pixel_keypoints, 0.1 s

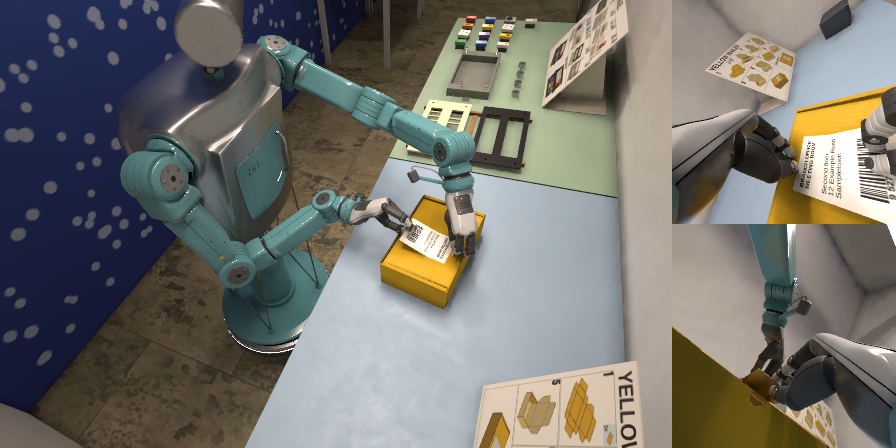R 171 12 903, 81 58 -6, 24 -43 -87, 6, tips 16 35 124, 21 54 127, 5 58 125. L 272 53 867, 12 69 71, -18 -69 70, 6, tips 16 -37 125, 21 -57 125, 4 -57 125. Base. Camera 1590, -11 -65 -75

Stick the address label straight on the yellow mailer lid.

R525461503564507499567502506t500501500i501504500m500500500 L624479505616527507621543502t497501500i500500500
